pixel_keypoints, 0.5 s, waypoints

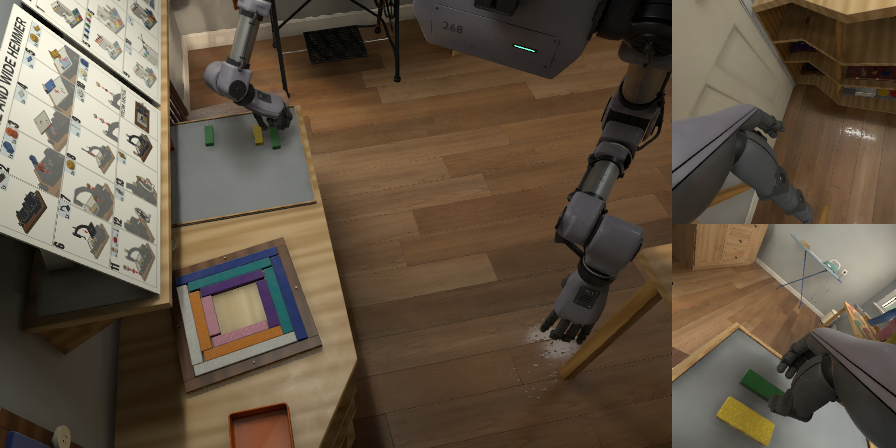R -177 -281 1447, 3 57 82, 98 -19 9, 32, tips 15 23 124, 23 70 125, 5 71 126, -11 40 66, -27 38 59. L 458 164 1046, 21 24 95, 43 -89 14, 96, tips 15 12 123, 26 -105 124, 5 -106 125, -16 -106 122, -40 -102 103. Base. Camera 1881, -3 -57 -82

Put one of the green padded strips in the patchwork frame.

R433315517428366516448361517t500500500i500500500m500500500r500500500l500500500 L735609500 B500500500
